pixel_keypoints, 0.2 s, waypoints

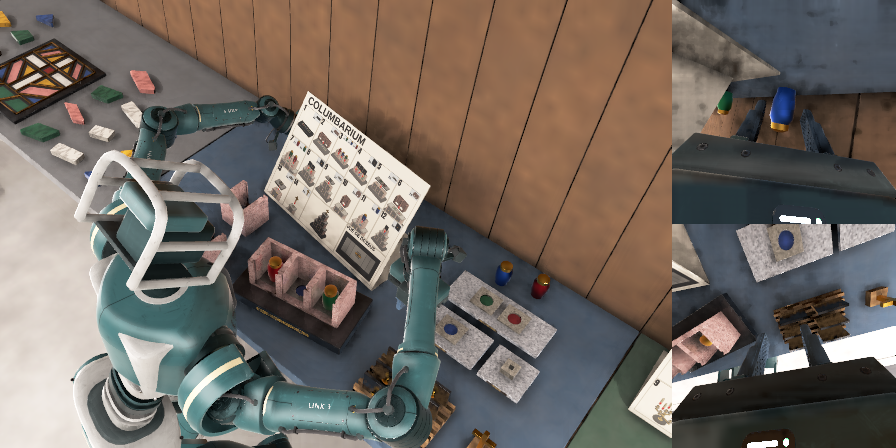R 150 173 1324, -4 66 75, 70 56 -45, 45. L -19 -214 1860, 81 43 38, 9 -75 66, 49. Base. Camera 1308, 4 -65 -75

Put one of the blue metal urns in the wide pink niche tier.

R583575500 L462353502500373501497398501 B500500500
